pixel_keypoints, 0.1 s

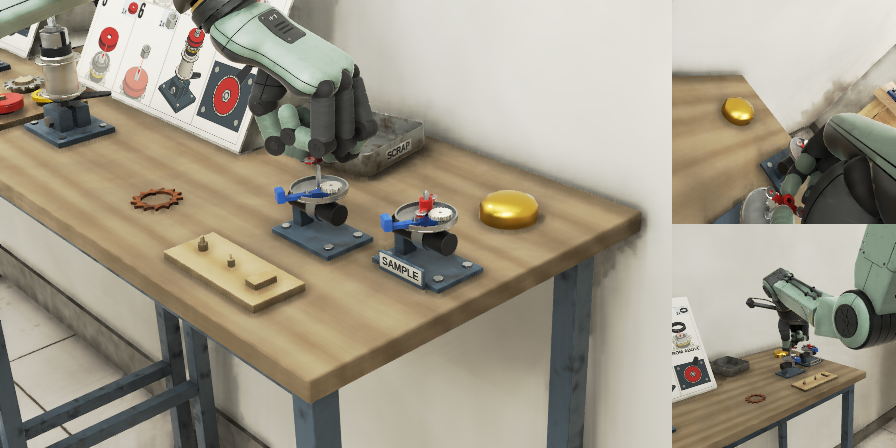R -19 -58 1050, 8 90 42, 90 12 -42, 1, tips 23 41 129, 24 70 131, 8 52 88, -13 49 78. Camera 484, -5 -90 -43

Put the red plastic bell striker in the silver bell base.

R469234501472412500488415502t500500500i500499500m500500499r500499500
